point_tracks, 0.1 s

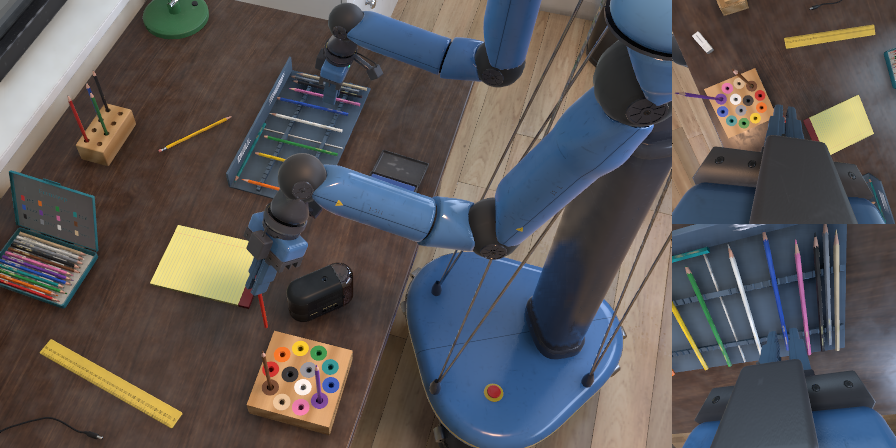R -10 -294 1785, -14 52 84, 33 -77 54, 17. L -132 101 1322, -36 77 53, -65 -61 45, 6. Base. Camera 1357, -2 -58 -82
0: (338.2, 56.5, 1.684)
1: (327.8, 99.2, 1.775)
2: (333.2, 88.0, 1.795)
10: (279.5, 228.4, 1.258)
11: (251.9, 278.1, 1.327)
12: (261.0, 288.0, 1.316)
base: (0.000, 0.000, 0.000)

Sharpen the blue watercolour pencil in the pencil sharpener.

0: (337.3, 56.7, 1.685)
1: (326.9, 99.4, 1.776)
2: (332.3, 88.2, 1.796)
10: (279.7, 229.9, 1.257)
11: (253.1, 280.6, 1.325)
12: (260.3, 288.4, 1.316)
